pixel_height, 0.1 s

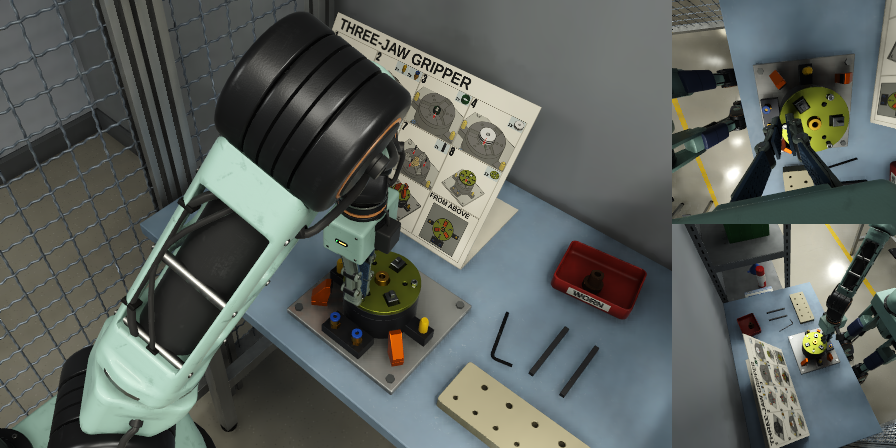R 36 760 563, 0 100 1, 54 -1 84, 9. Base. Camera 867, 0 74 67, 100 -1 0

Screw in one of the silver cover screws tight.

R360290104499558500498 B500500500
